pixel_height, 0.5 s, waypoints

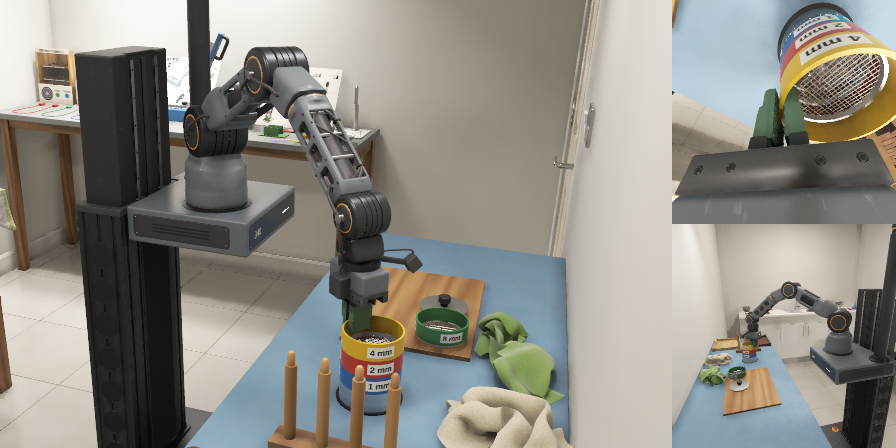R 55 538 1044, 0 100 0, 56 0 -83, 6. Base. Camera 656, 1 33 94, 100 -4 0

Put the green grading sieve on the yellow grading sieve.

R355321118500500500521 B500500500
